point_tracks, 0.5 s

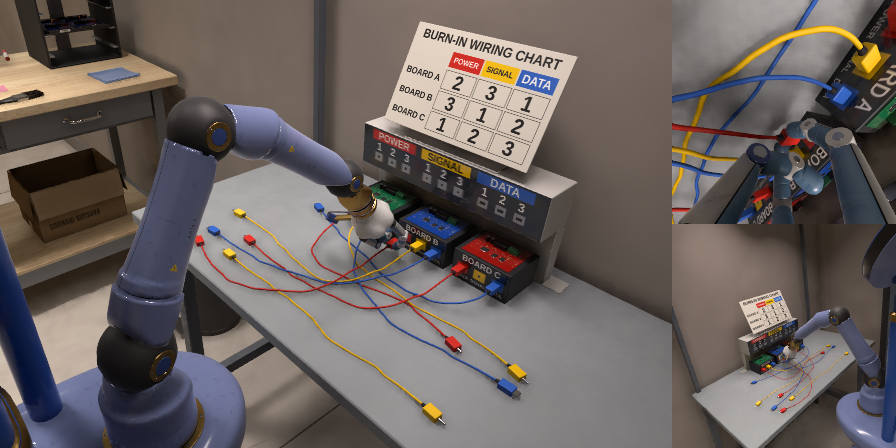R 118 45 1208, 41 52 75, 64 -75 17, 22, tips 0 28 101, 14 4 143, -15 5 144. Base. Camera 1569, 3 -85 -53
0: (368.4, 214.3, 1.118)
1: (382.2, 250.5, 1.204)
2: (394.1, 235.9, 1.211)
3: (0.000, 0.028, 0.101)
4: (0.014, 0.004, 0.143)
5: (-0.015, 0.005, 0.144)
base: (0.000, 0.000, 0.000)

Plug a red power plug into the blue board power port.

0: (375.5, 210.6, 1.127)
1: (390.4, 244.2, 1.215)
2: (398.4, 235.0, 1.220)
4: (-0.002, 0.002, 0.136)
5: (0.001, 0.002, 0.136)
